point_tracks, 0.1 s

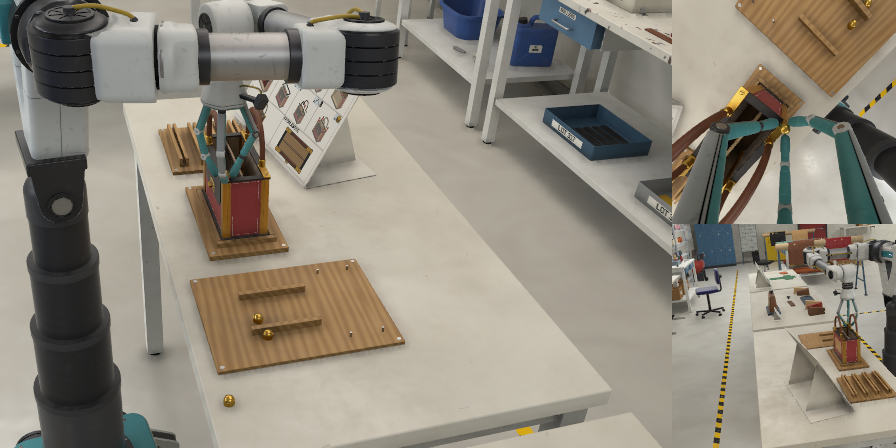R -212 -96 1548, -7 85 53, -87 20 -44, 20, tips 0 -16 199, 15 6 199, -14 10 199. Base. Camera 909, 8 -85 -53
0: (223.3, 114.6, 1.484)
1: (233.4, 170.7, 1.556)
2: (213.5, 174.4, 1.539)
3: (0.000, -0.016, 0.199)
4: (0.015, 0.006, 0.199)
5: (-0.014, 0.010, 0.199)
base: (0.000, 0.000, 0.000)

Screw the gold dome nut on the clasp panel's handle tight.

0: (223.7, 114.7, 1.484)
1: (229.3, 168.2, 1.564)
2: (217.9, 177.0, 1.531)
4: (0.014, 0.005, 0.199)
5: (-0.014, 0.011, 0.199)
